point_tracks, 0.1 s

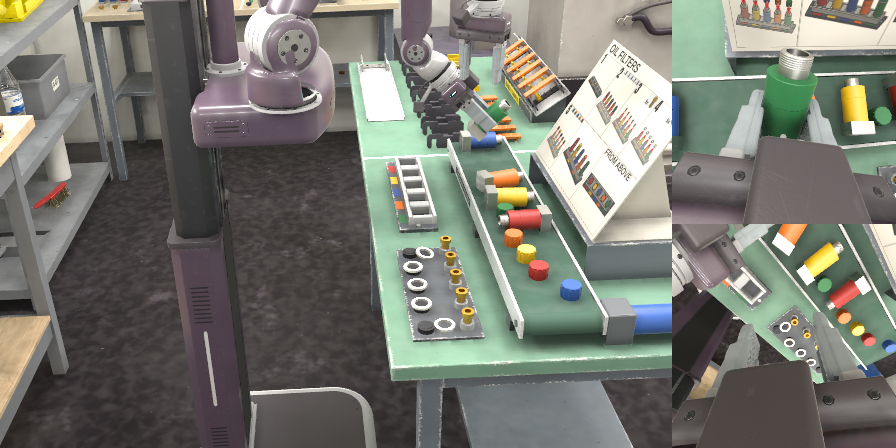R 289 -298 1563, 2 88 47, 88 21 -43, 56. L 336 -228 1720, 73 66 21, -19 48 -86, 39. Base. Camera 1683, -4 -88 -47
0: (483.8, 13.2, 1.506)
1: (461.4, 71.3, 1.579)
2: (497.8, 76.3, 1.546)
10: (449.7, 81.5, 1.695)
11: (487.4, 124.4, 1.694)
12: (488.1, 114.5, 1.745)
base: (0.000, 0.000, 0.000)

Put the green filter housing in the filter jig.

0: (487.9, 11.6, 1.514)
1: (465.3, 70.0, 1.585)
2: (502.6, 73.8, 1.557)
10: (438.4, 89.6, 1.678)
11: (486.9, 118.2, 1.668)
12: (488.0, 114.8, 1.685)
